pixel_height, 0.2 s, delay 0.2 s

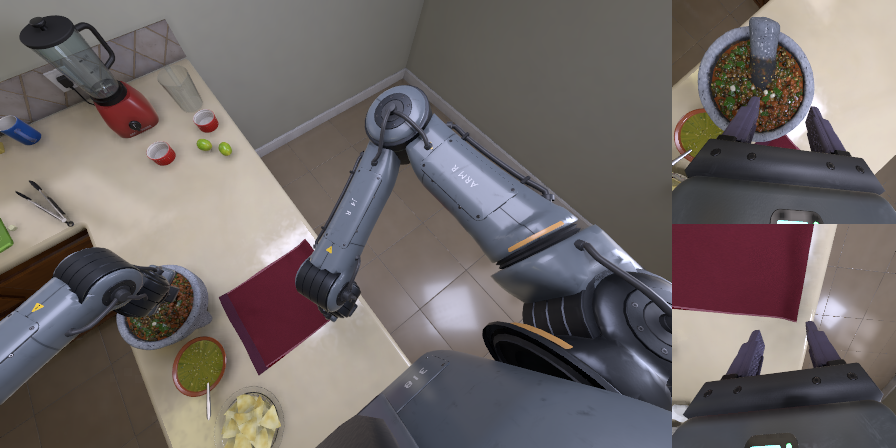R 6 702 43, 0 100 0, 62 -1 79, 59. L -437 624 71, -44 89 13, 27 -1 96, 66. Base. Camera 840, 0 93 36, 100 0 0

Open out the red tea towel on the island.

R338301110500517501500 L200269217499503499500 B500500500
